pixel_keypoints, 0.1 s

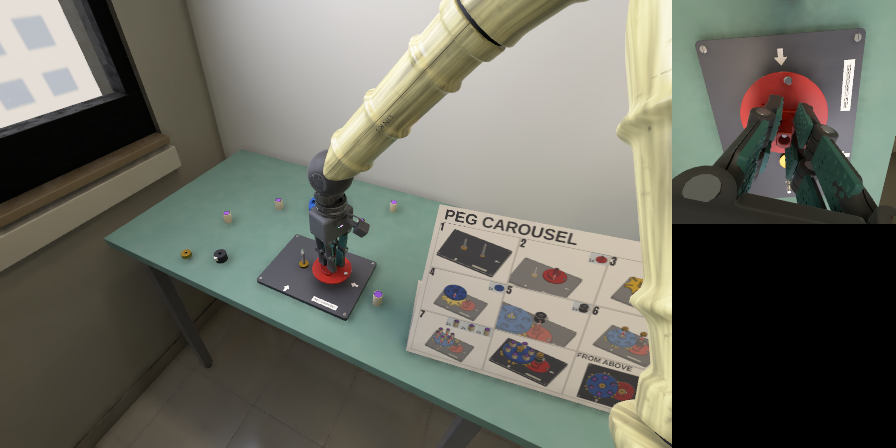R -10 81 737, 0 76 65, -74 44 -52, 15. Base. Head -3 41. Camera 612, 0 -76 -65

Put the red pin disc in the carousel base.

R494494505499548502490557507 B500500500
